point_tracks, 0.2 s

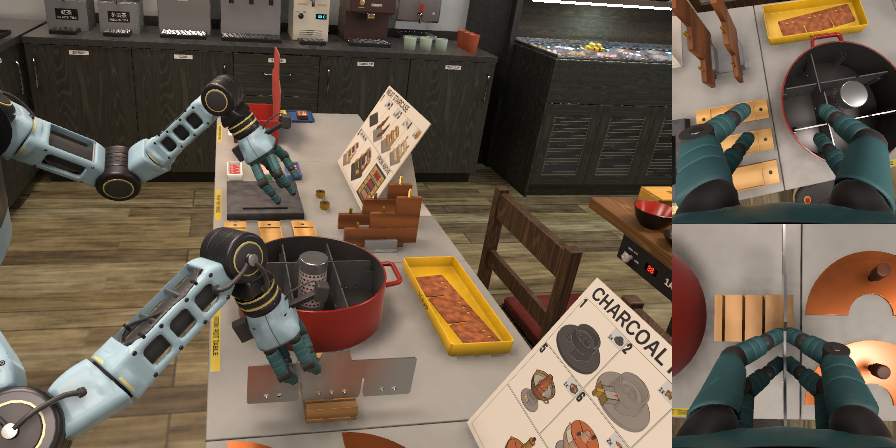R -50 214 861, 38 79 48, 19 45 -87, 0, tips 19 -5 130, 19 7 131, -19 6 130, -19 -5 130. L -105 -80 1210, 53 77 35, -2 42 -91, 69, tips 19 43 131, 19 -42 131, -19 -43 131, -19 43 131. Base. Camera 668, 7 -90 -44
0: (266.3, 309.4, 0.803)
1: (300.4, 363.1, 0.870)
2: (302.3, 372.1, 0.853)
3: (0.019, -0.005, 0.130)
4: (0.019, 0.007, 0.131)
5: (-0.019, 0.006, 0.130)
6: (-0.019, -0.005, 0.130)
10: (251.2, 137.0, 1.168)
11: (282.3, 192.8, 1.169)
12: (286.6, 177.1, 1.250)
13: (0.019, 0.043, 0.131)
14: (0.019, -0.042, 0.131)
15: (-0.019, -0.043, 0.131)
16: (-0.019, 0.043, 0.131)
base: (0.000, 0.000, 0.000)

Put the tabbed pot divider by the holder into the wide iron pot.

0: (266.4, 284.8, 0.786)
1: (301.5, 341.4, 0.853)
2: (303.4, 350.2, 0.835)
3: (0.019, 0.024, 0.108)
4: (0.019, -0.036, 0.091)
5: (-0.019, -0.036, 0.092)
6: (-0.019, 0.034, 0.093)
10: (248.7, 125.7, 1.216)
11: (278.9, 178.5, 1.209)
12: (287.8, 164.1, 1.290)
14: (0.019, -0.043, 0.131)
